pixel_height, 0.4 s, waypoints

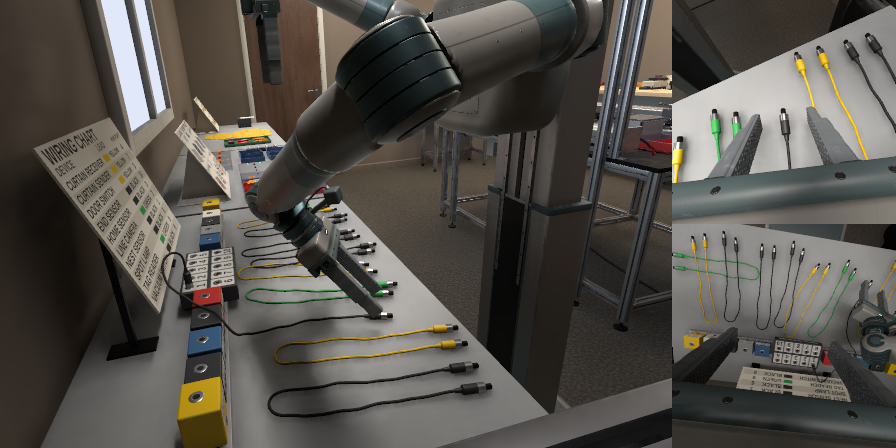R -137 17 918, 0 100 0, 26 0 -97, 128. L 47 399 646, 64 77 -5, -7 0 -100, 64. Base. Camera 447, -2 36 93, 100 6 0

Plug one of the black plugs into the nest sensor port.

R271077431500500500500 L372299044500500500500 B500500500
